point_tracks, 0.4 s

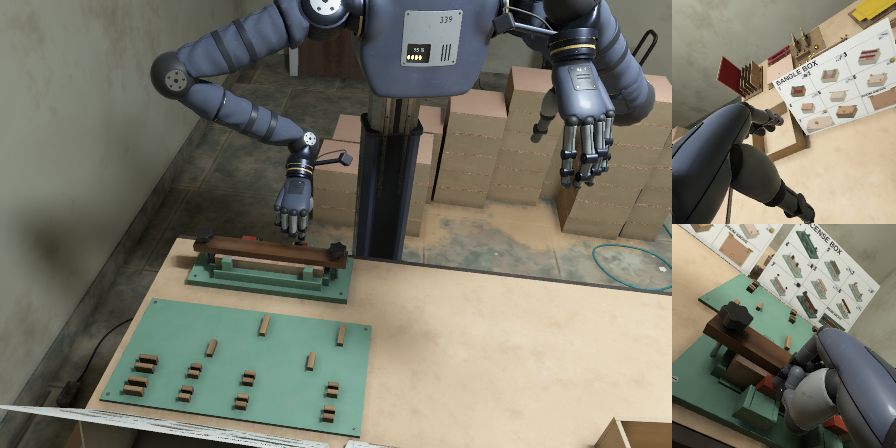R -80 35 1227, -4 92 40, -12 39 -91, 0, tips 22 44 80, 17 48 124, 6 44 74, -10 40 66, -22 38 60. L 323 -100 812, -3 76 65, -14 -65 75, 96, tips 15 12 123, 21 -106 124, 4 -106 125, -13 -107 122, -28 -104 102. Base. Camera 902, 3 -76 -65
0: (300.0, 188.3, 1.179)
1: (300.2, 236.8, 1.236)
2: (298.6, 240.5, 1.217)
3: (0.022, 0.044, 0.080)
4: (0.017, 0.048, 0.124)
5: (0.006, 0.044, 0.074)
6: (-0.010, 0.040, 0.066)
7: (-0.022, 0.038, 0.060)
10: (578.0, 81.0, 0.735)
11: (535.9, 135.5, 0.856)
12: (570.0, 178.7, 0.769)
13: (0.015, 0.012, 0.123)
14: (0.021, -0.106, 0.124)
15: (0.004, -0.106, 0.125)
16: (-0.013, -0.107, 0.122)
17: (-0.028, -0.104, 0.102)
base: (0.000, 0.000, 0.000)

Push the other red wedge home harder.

0: (300.0, 193.5, 1.188)
1: (300.1, 241.4, 1.245)
2: (298.5, 245.1, 1.227)
4: (0.017, 0.048, 0.125)
10: (578.0, 81.3, 0.735)
11: (535.9, 135.7, 0.856)
12: (569.9, 179.0, 0.769)
